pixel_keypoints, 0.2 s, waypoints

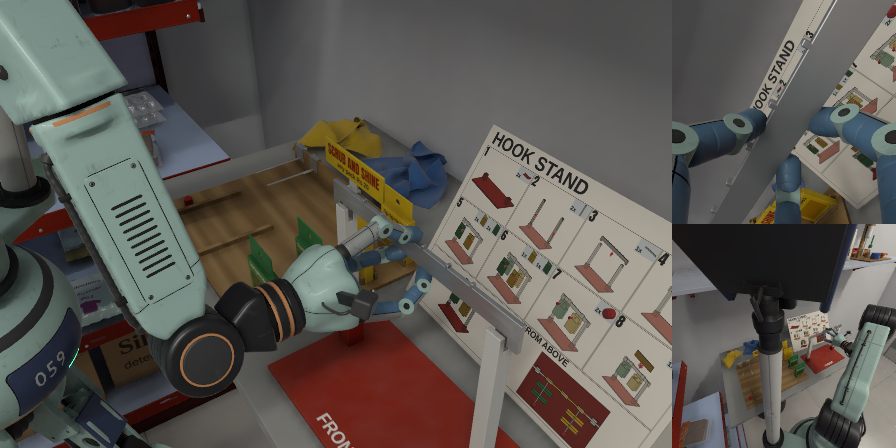R 81 32 666, 84 -33 43, 0 80 60, 31, tips 0 -21 146, 21 14 146, -19 15 146. Base. Camera 672, -4 -82 -58

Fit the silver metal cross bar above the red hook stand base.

R480605500573526507571564494t500515493i497490497m502491498
